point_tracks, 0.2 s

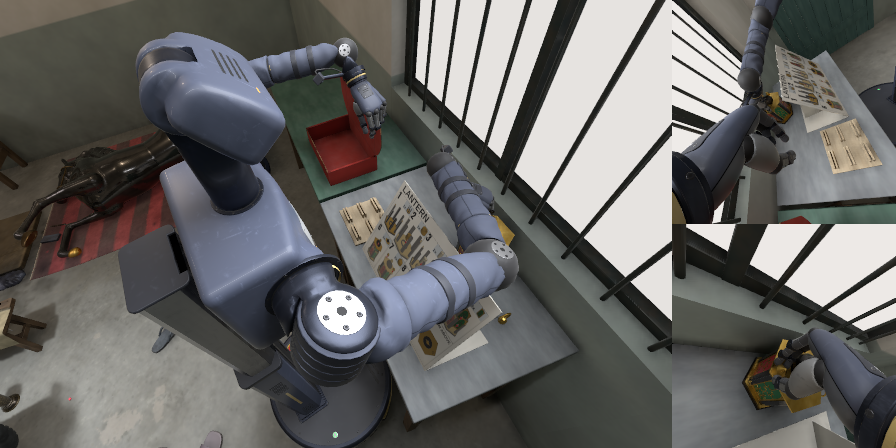R 402 -29 933, 16 63 76, 97 2 -23, 15, tips 15 30 124, 24 59 125, 6 61 125, -11 43 56, -22 42 51. L 98 -274 951, 17 63 75, -50 -60 62, 7, tips 16 -31 125, 15 -62 126, 6 -44 75, -10 -40 66, -22 -39 60. Base. Camera 1733, -14 -59 -79
0: (479.4, 183.1, 0.843)
1: (465.7, 212.9, 0.937)
2: (478.5, 213.1, 0.929)
3: (0.015, 0.030, 0.124)
4: (0.024, 0.059, 0.125)
5: (0.006, 0.061, 0.125)
6: (-0.011, 0.043, 0.056)
7: (-0.022, 0.042, 0.051)
10: (363.4, 93.3, 0.861)
11: (365.2, 129.2, 0.960)
12: (370.3, 133.0, 0.943)
13: (0.016, -0.031, 0.125)
14: (0.015, -0.062, 0.126)
15: (0.006, -0.044, 0.075)
16: (-0.010, -0.040, 0.066)
17: (-0.022, -0.039, 0.060)
base: (0.000, 0.000, 0.000)

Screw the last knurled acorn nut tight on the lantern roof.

0: (479.4, 183.4, 0.844)
1: (464.8, 213.1, 0.939)
2: (479.3, 213.3, 0.930)
3: (0.015, 0.027, 0.124)
4: (0.024, 0.062, 0.125)
5: (0.006, 0.065, 0.125)
6: (-0.011, 0.044, 0.055)
10: (363.6, 93.3, 0.861)
11: (365.3, 129.2, 0.960)
12: (370.4, 133.0, 0.943)
13: (0.016, -0.030, 0.125)
15: (0.007, -0.044, 0.074)
17: (-0.021, -0.039, 0.059)
